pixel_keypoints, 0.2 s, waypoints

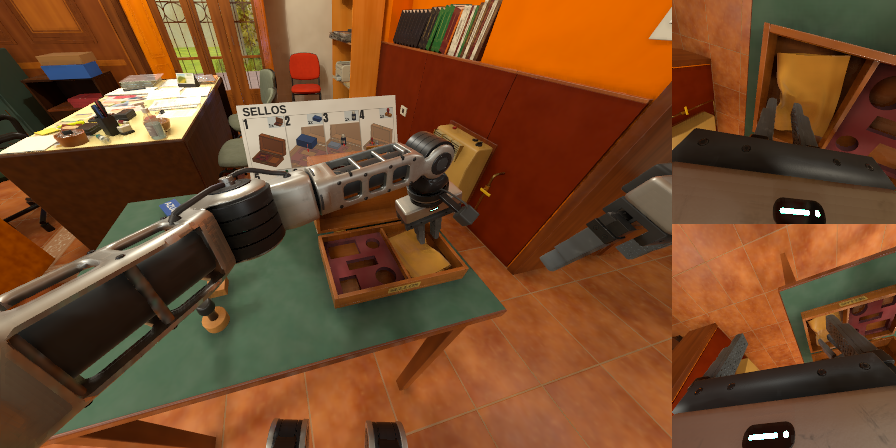R 335 39 290, -4 57 82, -99 11 -12, 110. L 205 25 503, 29 64 71, -92 38 4, 22. Base. Camera 428, 0 -73 -68

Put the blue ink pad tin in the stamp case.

R878449497796535502713553499 L576443445564514451582505456 B500500500
